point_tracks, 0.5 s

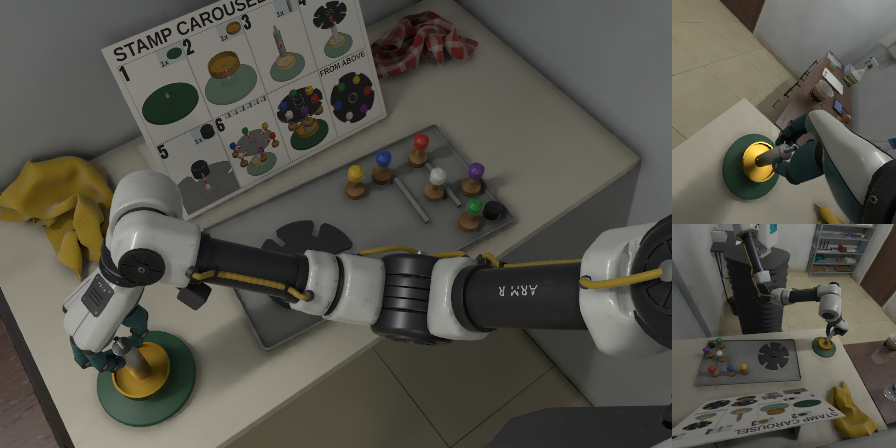R -270 159 786, -1 52 85, -71 59 -37, 18, tips 15 31 124, 24 63 125, 6 64 126, -10 40 61, -21 39 55. Base. Camera 885, 2 -52 -85
0: (93.3, 309.8, 0.683)
1: (136.4, 337.4, 0.793)
2: (111.5, 357.2, 0.779)
3: (0.015, 0.031, 0.124)
4: (0.024, 0.063, 0.125)
5: (0.006, 0.064, 0.126)
6: (-0.010, 0.040, 0.061)
7: (-0.021, 0.039, 0.055)
base: (0.000, 0.000, 0.000)

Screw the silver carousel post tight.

0: (93.8, 310.3, 0.683)
1: (132.3, 349.9, 0.785)
2: (115.8, 345.3, 0.787)
3: (0.017, 0.046, 0.119)
4: (0.022, 0.054, 0.123)
5: (0.006, 0.054, 0.122)
6: (-0.010, 0.041, 0.057)
7: (-0.021, 0.040, 0.052)
